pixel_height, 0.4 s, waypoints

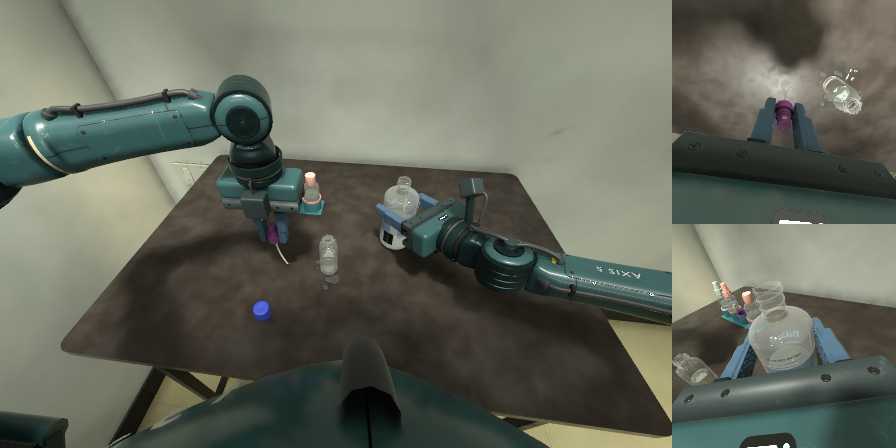R 117 330 387, -53 18 83, 84 -5 55, 64. L -105 329 305, 0 100 0, 100 0 -9, 22. Base. Head 5 45. Camera 440, 0 71 71, 100 0 0

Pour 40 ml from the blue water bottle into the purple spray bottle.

R395206100497501505490 L273233111500500500478
